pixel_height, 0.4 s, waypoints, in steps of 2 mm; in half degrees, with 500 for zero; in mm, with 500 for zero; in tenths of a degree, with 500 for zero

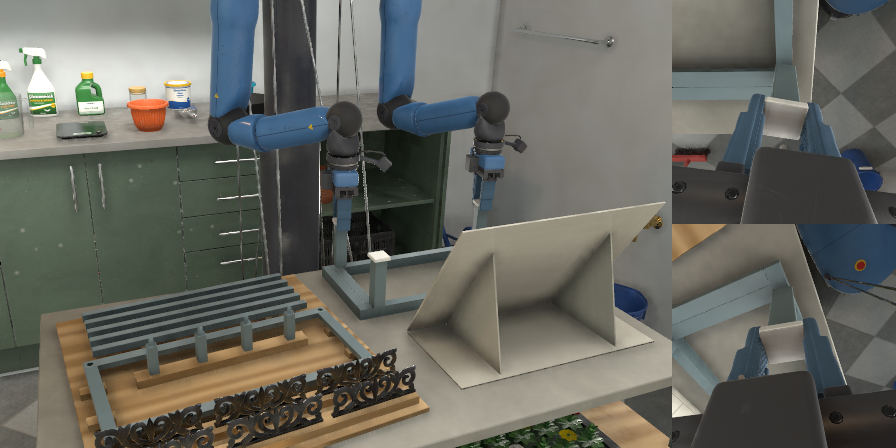R 22 513 1310, 0 100 0, -18 0 98, 33. L 354 510 1445, -1 100 0, -18 0 98, 33. Base. Camera 1492, 1 37 93, 100 -2 0

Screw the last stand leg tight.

R340221490500532500522 L481202490500532500522 B500500500
